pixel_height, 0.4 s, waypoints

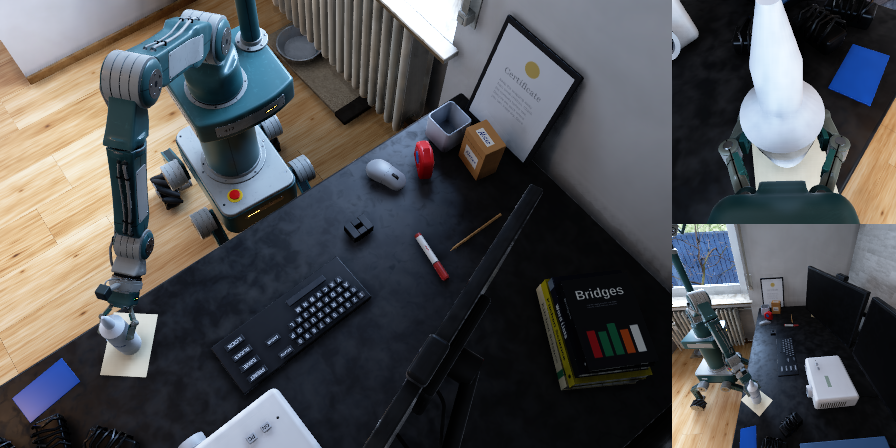R -483 1337 412, -20 45 -87, -98 0 22, 52. Camera 1435, 0 89 45, 100 0 0

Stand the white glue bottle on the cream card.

R115332098500500500518
